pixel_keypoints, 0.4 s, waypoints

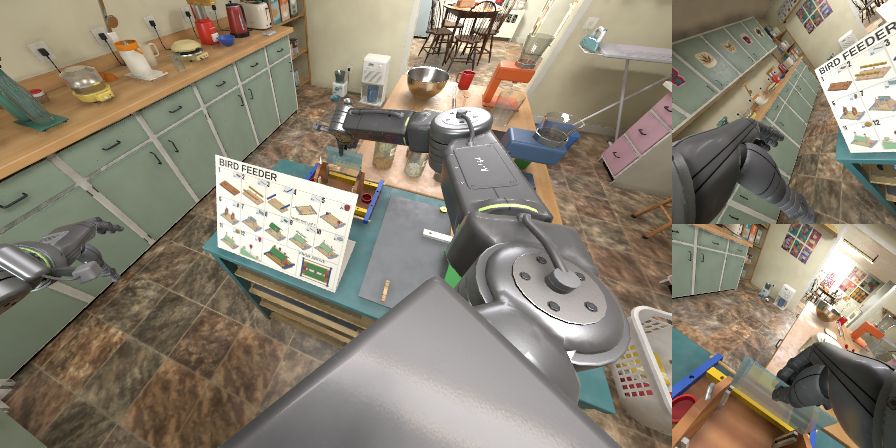R 20 -251 785, -14 52 84, 37 -76 53, 0, tips 12 35 105, 19 46 105, 6 45 106, -8 36 47, -18 35 43. L -416 52 421, -9 40 91, 33 88 -35, 81, tips 13 10 103, 18 -89 104, 3 -90 105, -11 -90 102, -24 -88 86. Base. Head -35 52. Camera 641, 0 -61 -79

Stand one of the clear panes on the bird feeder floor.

R511350508t502519492i499492496m499489495r500499500l501499501 L210503500 B500500500
